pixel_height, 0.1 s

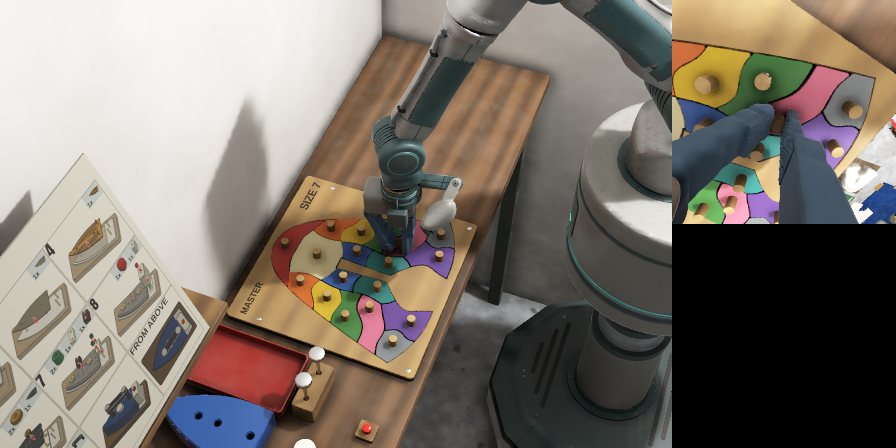R 58 1312 1005, 4 100 0, 98 -4 -20, 13. Camera 1336, -4 78 63, 100 5 0

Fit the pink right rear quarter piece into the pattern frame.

R402243024500500500515
